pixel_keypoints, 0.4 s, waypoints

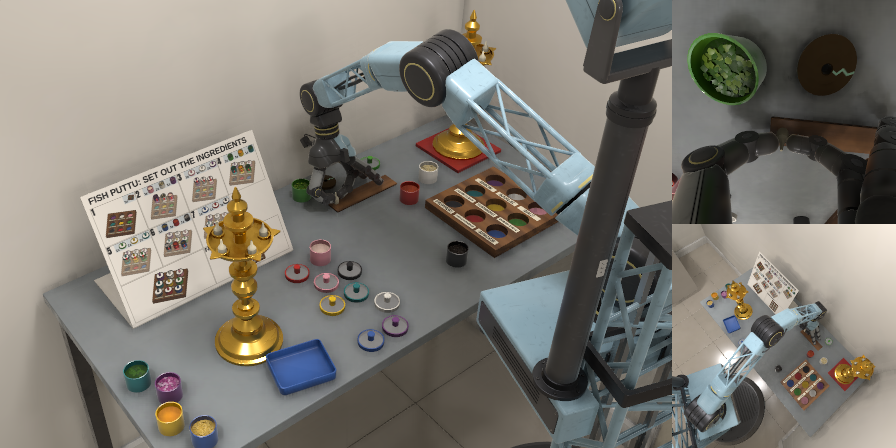R 2 -65 2093, 13 86 49, 75 -40 52, 8, tips 0 -18 158, 30 121 160, 0 13 160, -30 120 161. Base. Camera 1284, 0 -78 -63

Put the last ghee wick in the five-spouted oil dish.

R490379476493447477499442475t500506497i500486510m500492496r500487508
